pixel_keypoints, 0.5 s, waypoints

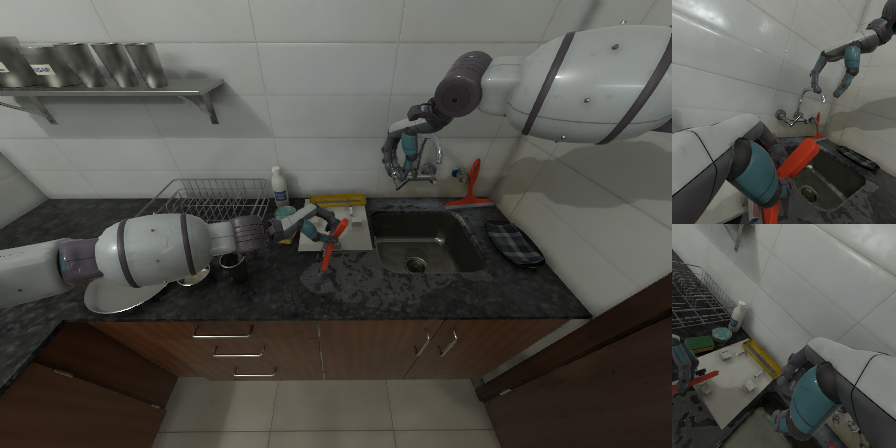R 176 -160 639, 0 74 67, -36 -63 69, 38, tips 21 29 153, 34 87 154, 9 87 154. L -5 29 681, 79 47 40, -23 82 -52, 17, tips 22 -40 153, 29 -79 154, 5 -77 153. Base. Head 0 42. Camera 645, 0 -74 -67

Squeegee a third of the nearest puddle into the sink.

R569350499567423495554407504t499500500m500500500 L473467536496509559500500541t506460482i500528489m501511495 B500500500
